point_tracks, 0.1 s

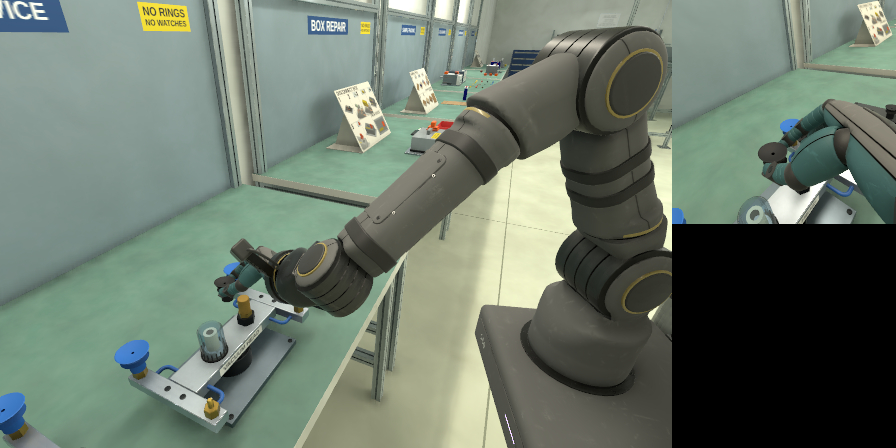R -156 88 506, -81 50 31, 5 -48 88, 7, tips 12 26 104, 13 53 105, 6 38 53. Base. Camera 1301, 0 -88 -48
0: (291.1, 244.5, 0.468)
1: (224.4, 289.9, 0.494)
2: (230.4, 278.0, 0.518)
3: (0.012, 0.026, 0.104)
4: (0.013, 0.053, 0.105)
5: (0.006, 0.038, 0.053)
base: (0.000, 0.000, 0.000)

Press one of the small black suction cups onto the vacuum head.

0: (286.0, 275.5, 0.423)
1: (211.7, 329.0, 0.440)
2: (215.1, 317.7, 0.458)
3: (0.013, 0.033, 0.102)
4: (0.013, 0.047, 0.103)
